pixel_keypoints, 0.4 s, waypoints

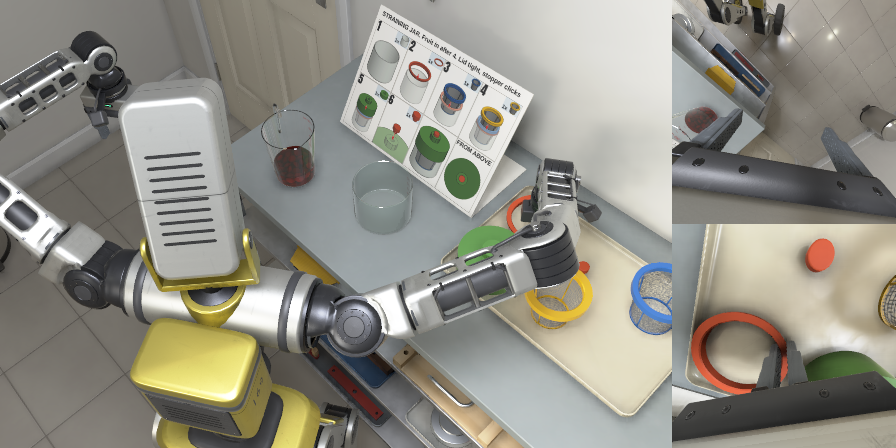R 420 33 1430, 7 58 81, -18 81 -56, 10. L -405 -175 1358, 7 58 81, -97 -16 20, 110. Base. Camera 1229, -7 -58 -81

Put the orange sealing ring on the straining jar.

R710440450699488452698503455 L276301500 B500500500
